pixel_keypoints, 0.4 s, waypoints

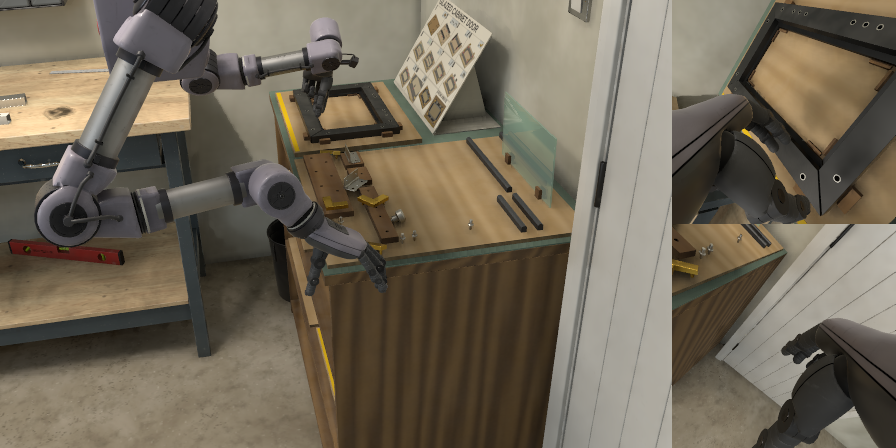R 13 103 1305, 5 91 42, 97 -14 19, 96, tips 15 -12 123, 26 105 124, 5 106 125, -16 106 122, -40 102 103. L -45 -302 2009, -18 94 29, -1 30 -95, 60, tips 15 -9 124, 24 -84 125, 5 -84 125, -11 -40 66, -27 -37 59. Base. Camera 843, -4 -86 -51

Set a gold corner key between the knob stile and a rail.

R504494500 L493269481481342484496335484t500500500i500500500r500500500l500500500
